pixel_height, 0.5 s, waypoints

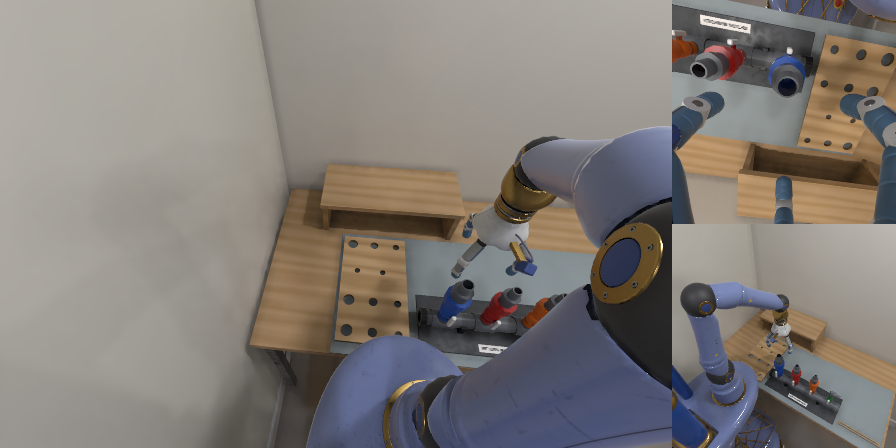R 295 519 319, 1 100 1, -90 0 44, 110, tips 0 -65 147, 53 31 147, -54 31 147. Base. Camera 842, 0 79 62, 100 0 0

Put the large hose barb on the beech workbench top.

R471279273500519500466t500514500i482490500m518490500 B500500500
